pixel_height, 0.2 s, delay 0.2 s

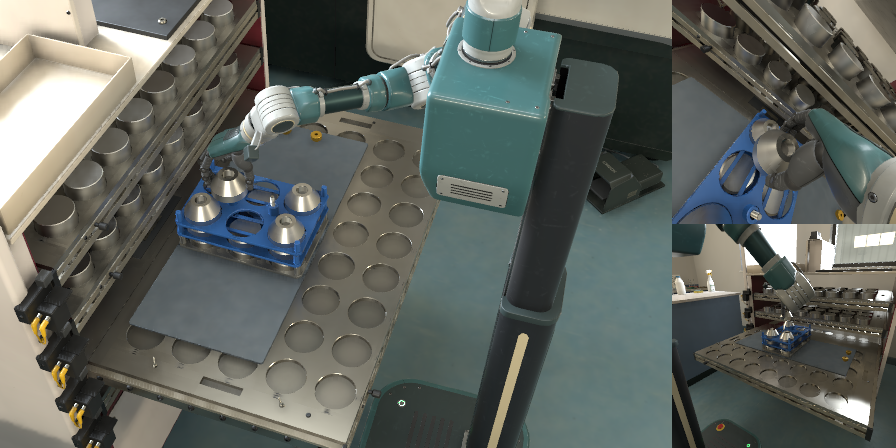R -208 1200 1241, -1 100 0, -97 -1 25, 68, tips 15 5 125, 24 89 126, 6 87 125, -10 43 56, -22 42 51. Base. Camera 1394, 1 73 68, 100 -1 0

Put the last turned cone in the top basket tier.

R219161168501523501485t503536495i498482498m500486498r500500500l500500500 B500500500
